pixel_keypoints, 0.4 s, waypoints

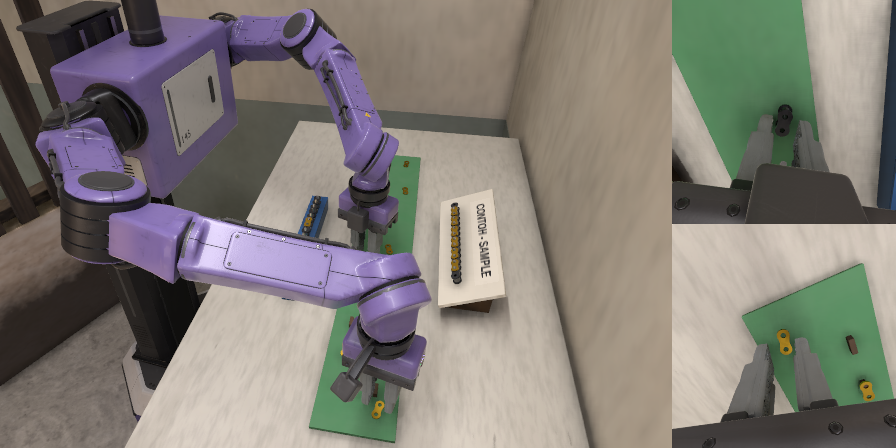R 60 236 667, 1 78 62, -92 -24 32, 22. L 56 49 903, 0 78 62, -85 -33 42, 22. Base. Camera 643, 0 -78 -62

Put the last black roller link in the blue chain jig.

R547671501557761501528746500 L530472514 B500500500
